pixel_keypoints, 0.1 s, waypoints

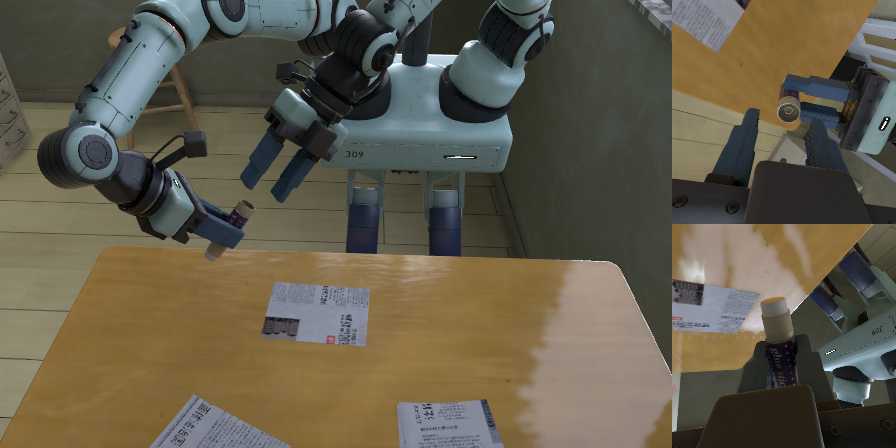R -150 8 782, 59 37 72, -48 -56 68, 24. L -95 -54 769, -59 77 25, -67 -29 -68, 45. Camera 609, 0 -77 -64

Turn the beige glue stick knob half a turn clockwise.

R321454502397517504388494499 L481332500411427500446452500
